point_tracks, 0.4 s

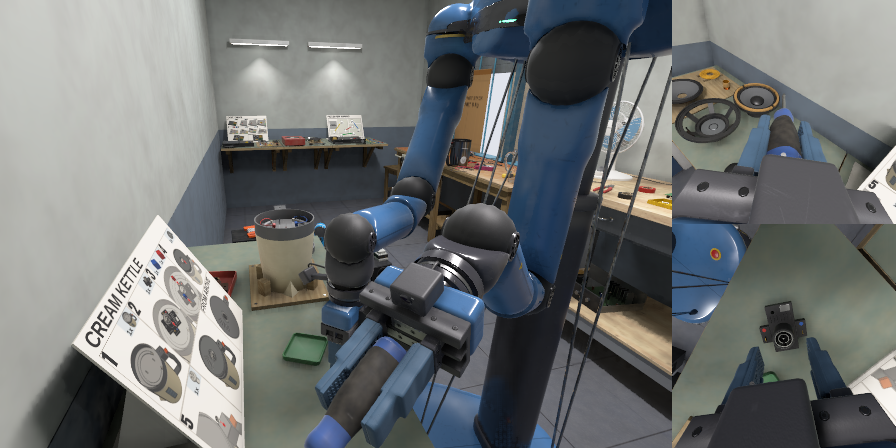R 19 230 607, -1 94 35, -47 30 -83, 53. L 14 133 262, -64 53 -56, -75 -24 62, 33. Base. Camera 507, 1 -94 -35
0: (347.5, 296.9, 0.565)
1: (355.3, 345.1, 0.637)
2: (336.3, 371.4, 0.577)
10: (432.0, 298.1, 0.329)
11: (327.0, 384.7, 0.278)
12: (383.3, 425.0, 0.245)
base: (0.000, 0.000, 0.000)

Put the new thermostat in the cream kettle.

0: (347.3, 301.7, 0.569)
1: (354.7, 349.6, 0.640)
2: (336.6, 375.0, 0.582)
10: (431.9, 298.0, 0.329)
11: (342.8, 395.7, 0.268)
12: (364.2, 411.1, 0.255)
